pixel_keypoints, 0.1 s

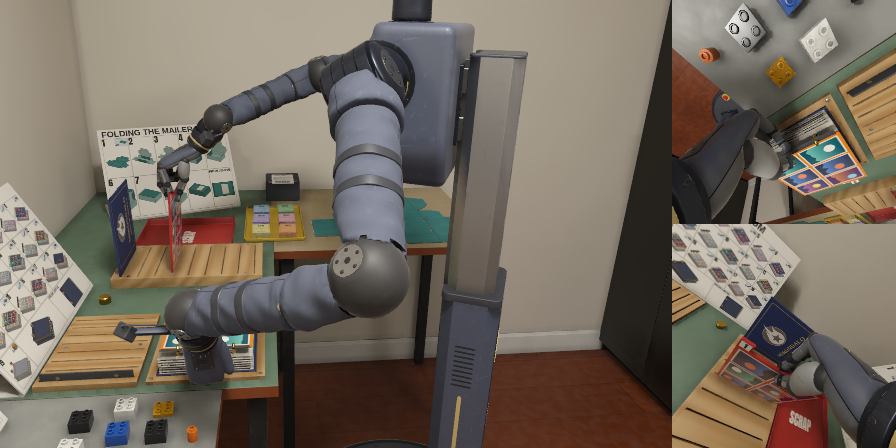R -402 -69 1397, -9 94 34, -99 -4 -14, 0, tips 15 40 125, 23 50 125, 7 51 125, -10 40 64, -21 39 57. L -237 230 1019, -11 -4 99, -12 -99 -5, 2, tips 16 -32 124, 17 -52 123, 7 -45 62, -10 -43 56, -22 -41 51. Base. Camera 631, 2 -94 -35

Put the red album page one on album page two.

R338387500342459500334458500t502517493i499494497m499493497r500500497l501501498 L360717500368678500370699500t500498500i498493502m500501501r499501501l501500500 B500500500
